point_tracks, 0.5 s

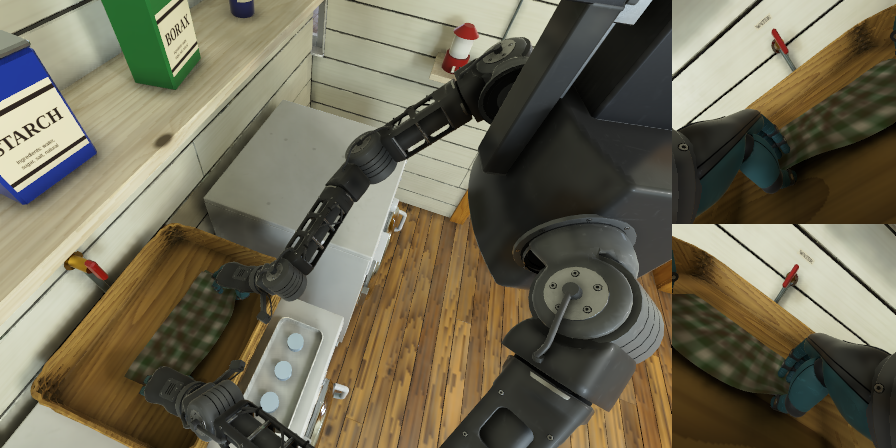R -271 174 865, -34 47 81, -88 -47 -9, 30, tips 15 24 125, 21 69 126, 4 69 125, -12 68 122. L -354 354 738, -32 49 81, 88 46 7, 28, tips 15 -26 124, 21 -69 126, 4 -69 126, -13 -68 122. Base. Camera 860, 9 -59 -80
0: (233.2, 274.7, 0.767)
1: (237.6, 295.4, 0.867)
2: (219.9, 286.6, 0.863)
3: (0.015, 0.024, 0.125)
4: (0.021, 0.069, 0.126)
5: (0.004, 0.069, 0.125)
6: (-0.012, 0.068, 0.122)
10: (168.6, 378.6, 0.641)
11: (182.7, 389.9, 0.740)
12: (162.4, 380.4, 0.736)
13: (0.015, -0.026, 0.124)
14: (0.021, -0.069, 0.126)
15: (0.004, -0.069, 0.126)
16: (-0.013, -0.068, 0.122)
base: (0.000, 0.000, 0.000)

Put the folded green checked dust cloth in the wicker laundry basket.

0: (234.6, 274.2, 0.763)
1: (243.1, 297.0, 0.862)
2: (223.2, 287.8, 0.860)
3: (0.015, 0.021, 0.125)
4: (0.021, 0.072, 0.125)
5: (0.004, 0.072, 0.126)
6: (-0.012, 0.073, 0.121)
10: (169.0, 379.6, 0.637)
11: (189.6, 393.7, 0.734)
12: (164.8, 382.1, 0.734)
13: (0.015, -0.018, 0.124)
14: (0.021, -0.072, 0.126)
15: (0.004, -0.072, 0.125)
16: (-0.013, -0.073, 0.121)
